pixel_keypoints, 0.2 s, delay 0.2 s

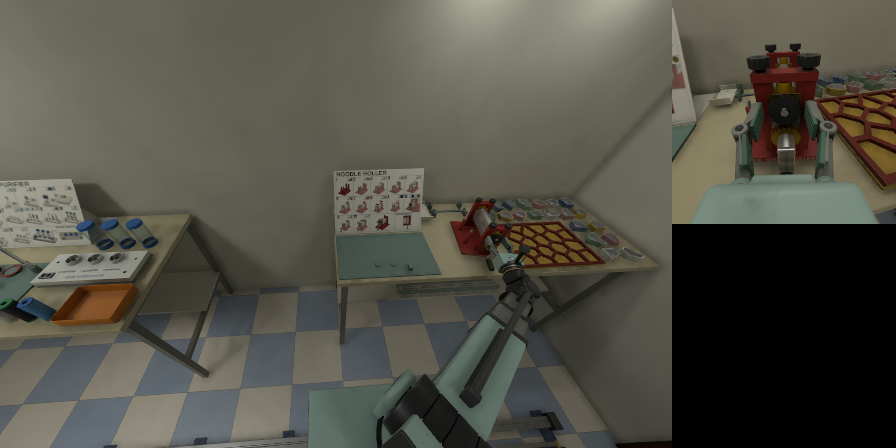R 651 68 910, 13 -69 71, 99 9 -9, 53. Base. Camera 791, 0 -72 -69

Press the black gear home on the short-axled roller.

R671559502649522502668525502
